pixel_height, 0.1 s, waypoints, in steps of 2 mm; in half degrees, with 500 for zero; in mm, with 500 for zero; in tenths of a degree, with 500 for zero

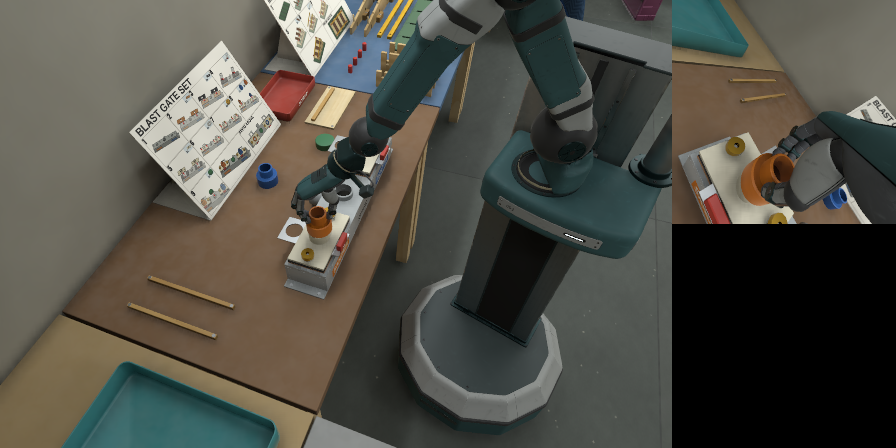R -77 813 687, 1 100 1, -100 1 -2, 31, tips 15 23 124, 25 69 126, 6 70 125. Base. Camera 1801, -3 78 63, 100 4 0

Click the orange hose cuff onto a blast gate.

R315220484500501500486t501517496i498491498m500492498 B500500500
